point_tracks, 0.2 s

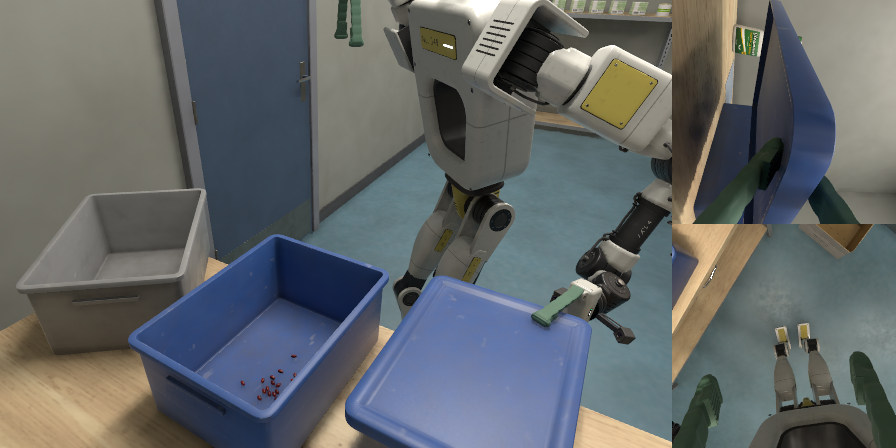R 30 -450 1072, -1 87 50, -24 -48 84, 124. L 374 182 812, -81 13 -58, 15 -90 -40, 3. Camera 680, 1 -87 -49
0: (348.6, -20.2, 1.012)
1: (355.8, 40.6, 1.011)
2: (339.9, 32.9, 1.132)
10: (572.4, 307.0, 0.881)
11: (541.6, 317.3, 0.807)
12: (537.4, 327.6, 0.816)

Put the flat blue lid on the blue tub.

0: (348.4, -19.5, 1.013)
1: (355.7, 41.2, 1.012)
2: (339.9, 33.4, 1.134)
10: (572.8, 305.6, 0.879)
11: (542.9, 314.0, 0.804)
12: (539.0, 323.3, 0.812)
